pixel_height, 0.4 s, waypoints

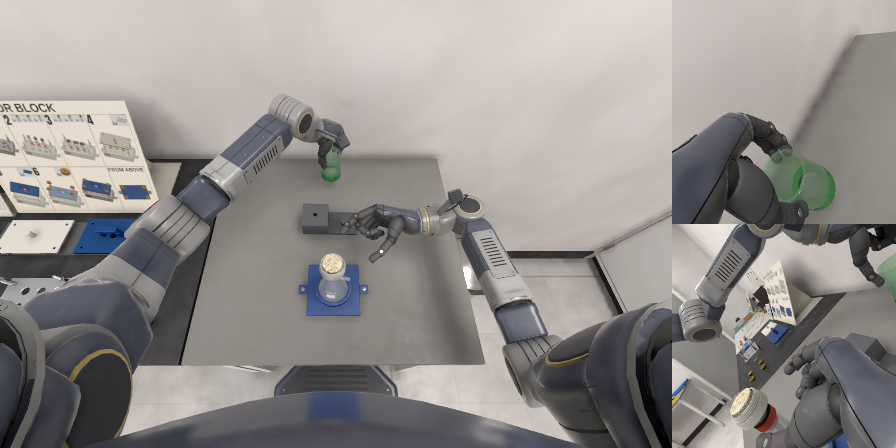R 50 538 263, -73 16 -66, -67 0 74, 48, tips 15 4 125, 15 90 126, 6 43 74, -10 40 66, -21 39 60. L -14 579 545, 0 100 1, -52 1 -85, 49, tips 15 -12 124, 24 -76 125, 7 -76 125, -9 -40 60, -21 -40 54. Base. Head 0 60. Camera 704, 0 87 50, 100 0 0

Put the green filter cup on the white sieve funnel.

R359242165500500500501t500500500i500500500r500500500l500500500 L330164182499491500485t501485498i500508499m500507498r500499497l500499497 B500500500
